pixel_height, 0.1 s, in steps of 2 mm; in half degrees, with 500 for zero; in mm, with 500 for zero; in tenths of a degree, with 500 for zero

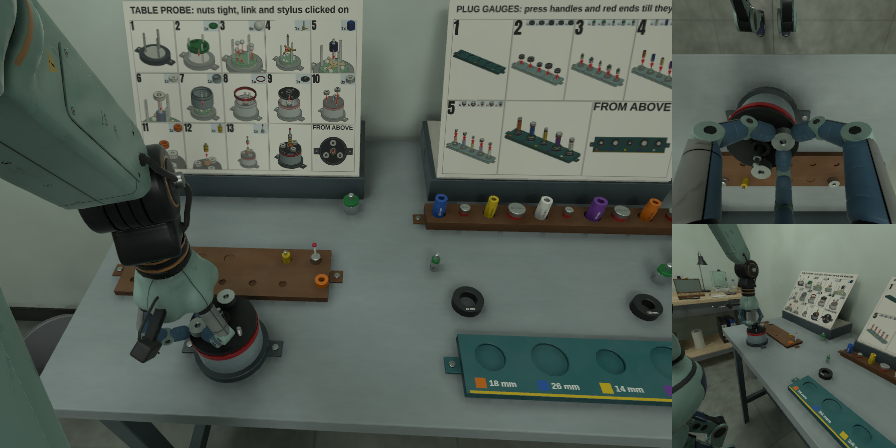R -195 510 298, 0 100 0, -84 0 55, 21, tips 0 -19 131, 15 9 132, -17 9 132. Base. Camera 1467, -2 72 69, 100 2 0

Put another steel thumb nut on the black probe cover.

R198329478500500500507t500497500i502502500m498502500
